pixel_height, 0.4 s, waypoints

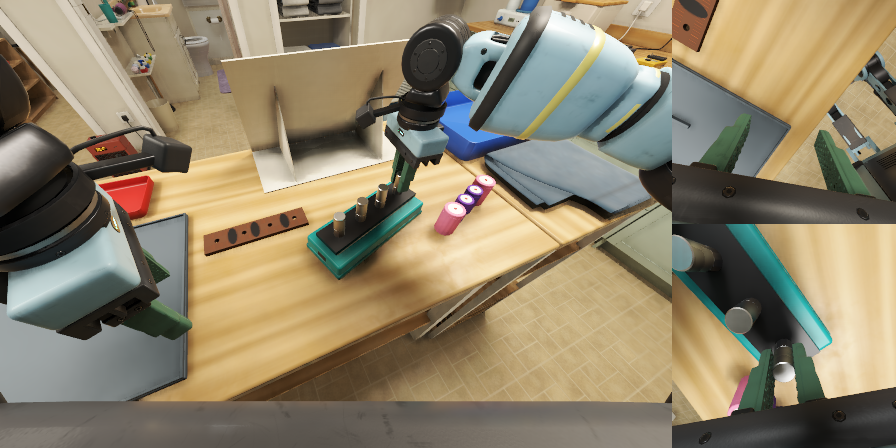R 128 292 349, 0 100 0, -29 0 96, 19. L -184 236 90, 0 100 0, 66 0 -75, 66. Base. Head 0 51. Camera 382, 0 77 63, 100 0 0

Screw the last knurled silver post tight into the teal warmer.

R399180089500533500496 L163298145
